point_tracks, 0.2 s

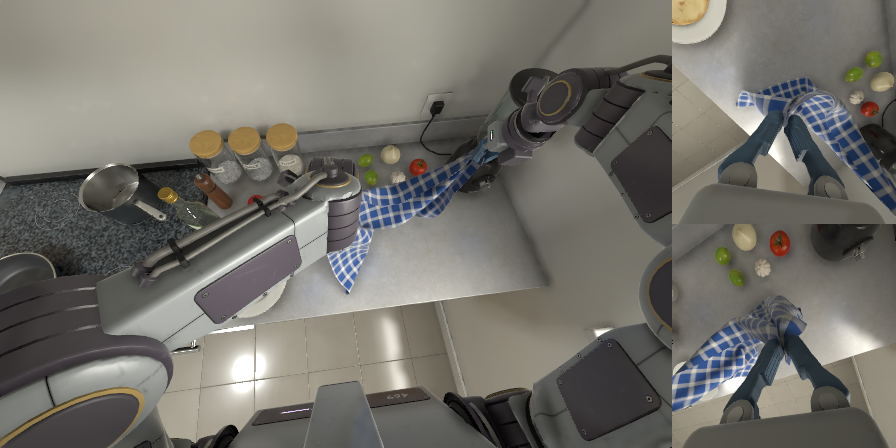R 300 -141 459, -3 10 99, 100 6 2, 2. L -7 -25 468, -1 16 99, 64 -75 13, 2. Base. Head -7 69. Camera 1655, 0 -36 -93
0: (535.2, 122.0, 0.339)
1: (476.0, 153.9, 0.458)
2: (486.8, 154.6, 0.459)
10: (331.1, 194.5, 0.349)
11: (335.0, 207.1, 0.469)
12: (328.1, 215.1, 0.466)
base: (0.000, 0.000, 0.000)
head: (-0.120, 1.200)

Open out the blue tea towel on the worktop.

0: (551.3, 108.5, 0.332)
1: (486.0, 141.7, 0.451)
2: (497.8, 142.0, 0.452)
10: (315.6, 173.0, 0.333)
11: (322.4, 188.3, 0.454)
12: (313.0, 195.8, 0.451)
